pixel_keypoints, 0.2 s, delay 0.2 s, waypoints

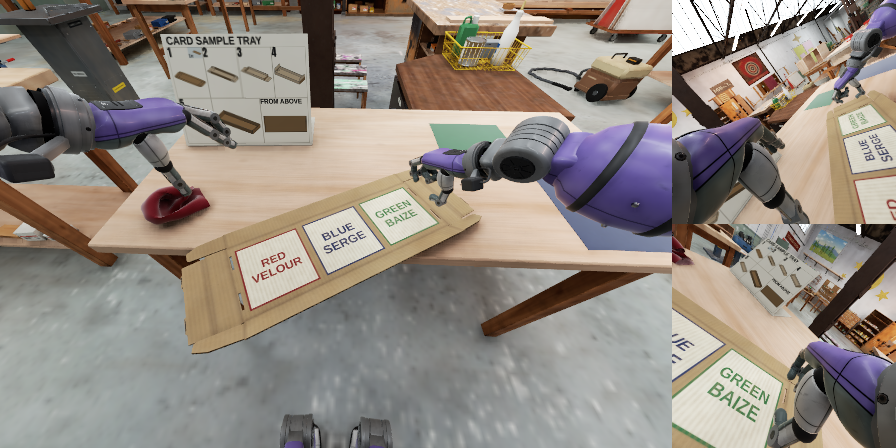R 203 -78 526, -5 52 85, -45 -77 45, 28, tips 16 17 107, 16 77 108, 6 44 74, -10 41 66. L -214 -100 371, 21 37 91, -57 80 -19, 93, tips 15 8 124, 21 -99 126, 4 -102 126, -13 -102 122. Base. Camera 1271, 0 -62 -78

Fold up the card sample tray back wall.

R611385480593460482579436488t500500500i500500500m500500499r500500498 L297315504347448503393372503t500500500i500497499m500500500r500499499 B501500500
